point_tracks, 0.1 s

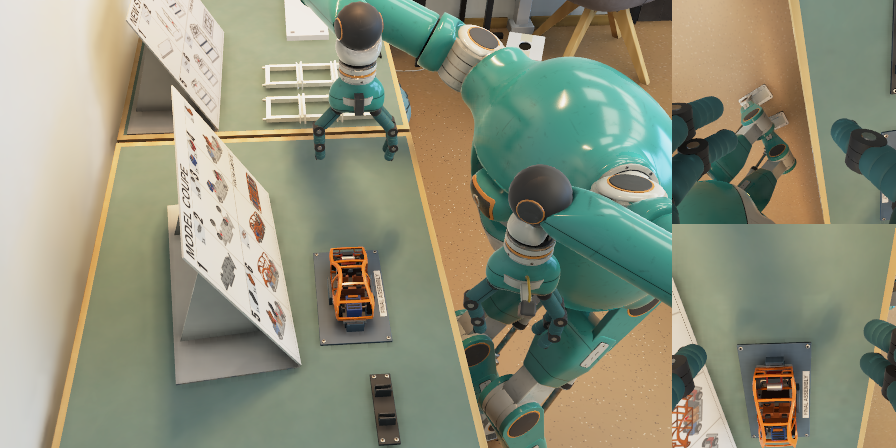R 32 -126 1379, -1 75 66, 100 -5 7, 100, tips 0 -59 145, 12 58 147, -12 58 147. L 235 140 1086, 0 74 67, -99 -12 12, 64, tips 0 39 146, 12 -46 147, -12 -38 147. Base. Camera 1002, 1 -74 -67
0: (355.7, 89.3, 1.299)
1: (318.8, 150.8, 1.375)
2: (388.3, 147.9, 1.383)
3: (0.000, -0.059, 0.145)
4: (0.012, 0.058, 0.147)
5: (-0.012, 0.058, 0.147)
10: (523.1, 264.3, 1.005)
11: (477.4, 322.9, 1.091)
12: (540.4, 331.0, 1.081)
13: (0.000, 0.039, 0.146)
14: (0.012, -0.046, 0.147)
15: (-0.012, -0.038, 0.147)
base: (0.000, 0.000, 0.000)

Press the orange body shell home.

0: (355.1, 88.4, 1.299)
1: (318.3, 149.7, 1.375)
2: (387.9, 146.6, 1.384)
4: (0.012, 0.057, 0.147)
5: (-0.012, 0.057, 0.146)
10: (523.0, 264.6, 1.005)
11: (477.4, 323.2, 1.091)
12: (540.3, 331.3, 1.081)
